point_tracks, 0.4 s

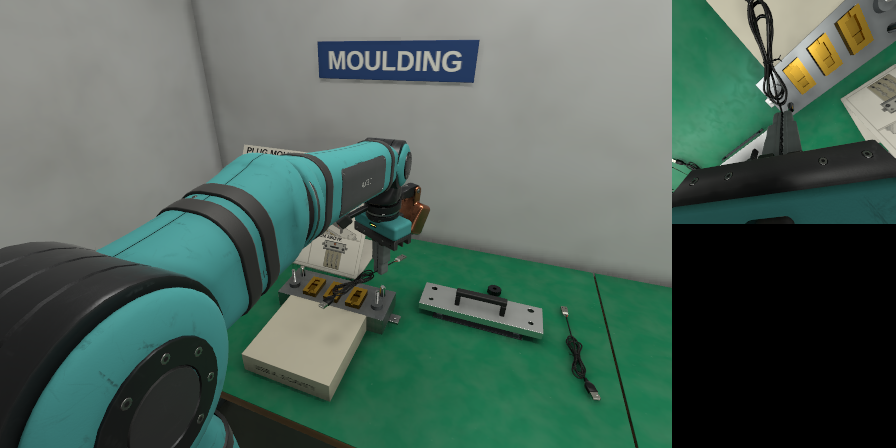R 92 87 769, 4 88 48, -62 -36 69, 2. Base. Camera 1382, -3 -88 -48
0: (381.2, 213.7, 0.711)
1: (383.6, 267.8, 0.762)
2: (376.1, 263.2, 0.777)
base: (0.000, 0.000, 0.000)

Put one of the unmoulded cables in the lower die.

0: (350.1, 217.3, 0.701)
1: (354.9, 270.9, 0.755)
2: (346.6, 267.8, 0.765)
